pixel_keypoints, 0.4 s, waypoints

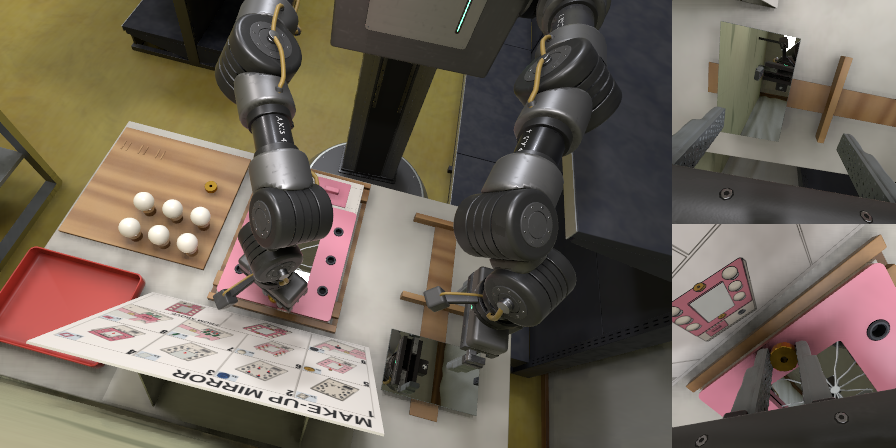R -112 130 741, -10 47 88, -77 -59 22, 25. L 198 166 641, -11 47 88, 27 -84 48, 110. Base. Camera 767, 10 -47 -88

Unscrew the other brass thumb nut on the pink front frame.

R436569501444605509434605492 L656620499627598499617714499 B500500500
